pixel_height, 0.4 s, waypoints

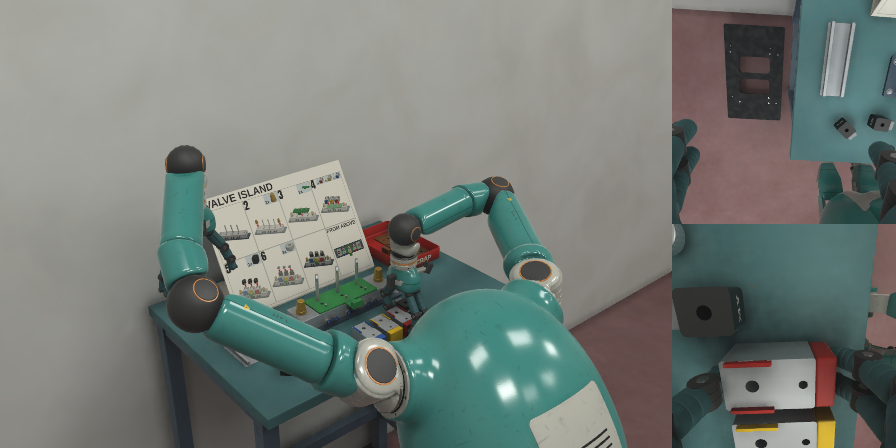R 129 983 1502, 0 100 0, 61 0 -79, 71, tips 0 -48 145, 12 41 147, -12 41 146. L -291 746 1317, 0 100 0, 79 0 61, 126, tips 0 75 145, 12 -74 147, -12 -74 147. Base. Camera 1007, -1 44 90, 100 3 0

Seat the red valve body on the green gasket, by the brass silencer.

R402317030500500500484t500531495i500476496m500476496 L198274261 B500500500
